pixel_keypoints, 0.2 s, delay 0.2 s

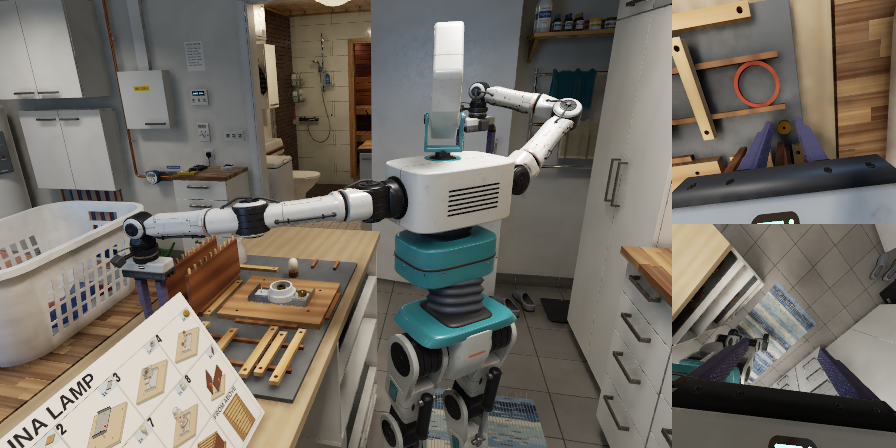R 522 -232 1615, 3 94 33, 91 -16 38, 128. L -491 248 1174, 3 94 33, -97 -5 24, 42. Base. Camera 647, -3 -94 -33

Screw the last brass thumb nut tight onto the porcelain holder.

R638359500 L316578507314635507333638507 B500500500
